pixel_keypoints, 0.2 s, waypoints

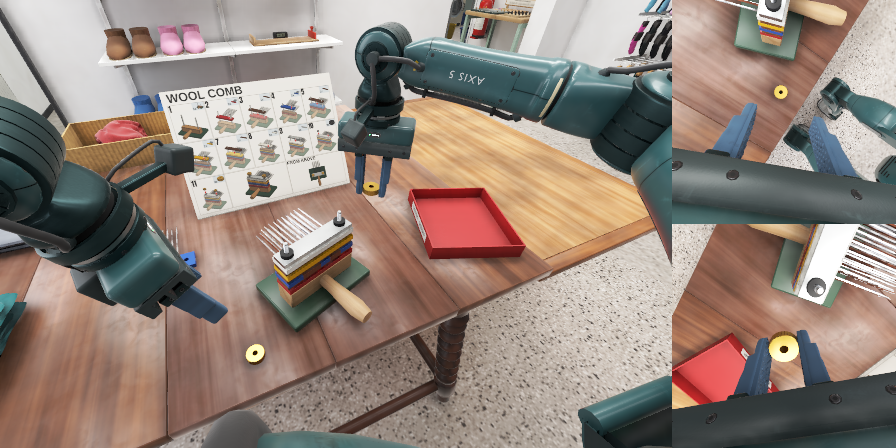R 62 -64 526, 0 76 65, -97 -17 19, 28. L -155 79 345, 25 56 79, 68 48 -55, 57. Base. Camera 489, 0 -76 -65

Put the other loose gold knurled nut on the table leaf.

R562358556559453553548451543 L278519500 B500500500
